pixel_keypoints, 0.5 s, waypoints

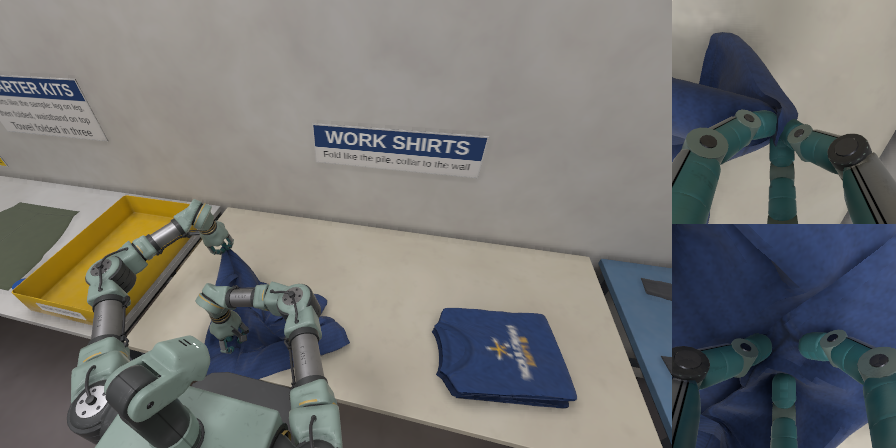R -337 389 1133, 5 75 66, -93 27 -24, 24, tips 0 -18 147, 17 10 147, -19 11 147. L -407 83 1257, 7 47 88, -53 -73 44, 0, tips 0 4 147, 12 -6 149, -6 -5 148. Base. Camera 1045, -4 -75 -66

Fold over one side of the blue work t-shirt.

R388644500401672498394677502t500509500i491495500m508495500 L376510500387527502391537498t500484490i478512486m519513486 B500500500
